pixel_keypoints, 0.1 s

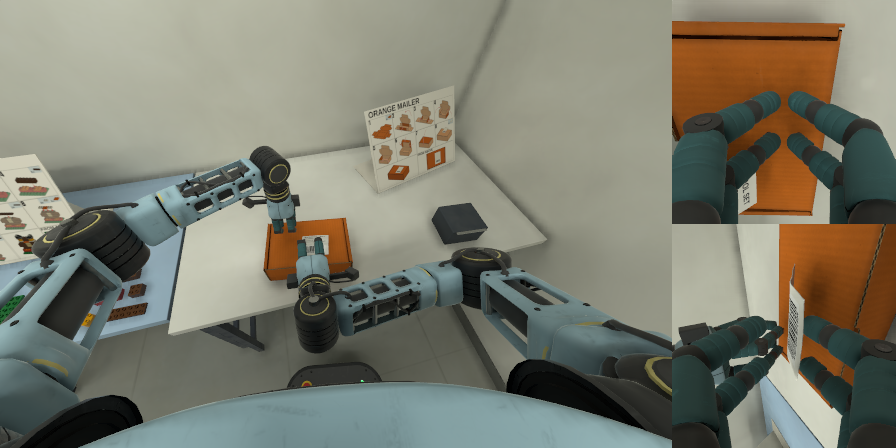R -59 68 552, -13 -38 91, 8 92 39, 24, tips 19 -20 131, 19 20 130, -19 20 131, -19 -20 131. L -144 7 661, -1 60 80, -10 -80 59, 5, tips 19 11 131, 19 -10 131, -19 -10 131, -19 10 131. Base. Head -4 54. Camera 653, 0 -59 -81

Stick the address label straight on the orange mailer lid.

R478562545473511533475537538t500500500i500500501m500500500r500500500 L443460500451499496451505504t500500500i500500500m500500500r500501501 B500500500
